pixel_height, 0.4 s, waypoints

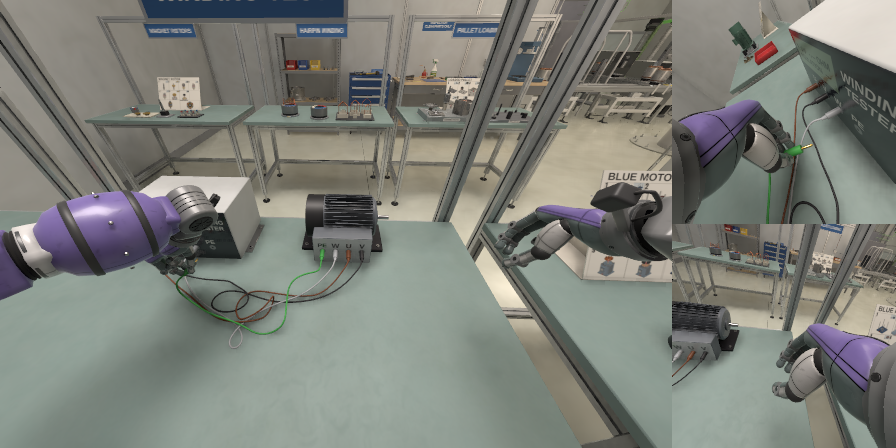R 296 281 268, -34 93 15, 39 0 92, 23, tips 15 28 124, 24 66 125, 6 66 125, -10 40 66. L -373 434 362, 0 100 5, 100 0 3, 6, tips 14 -35 124, 24 -55 127, 7 -56 125, -10 -43 56. Base. Camera 523, 0 63 78, 100 0 0

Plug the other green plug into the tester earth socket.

R508253242500500500499t500500500r500500500 L183268089500500500494t503485495i498509497m499506497r500501500 B500500500
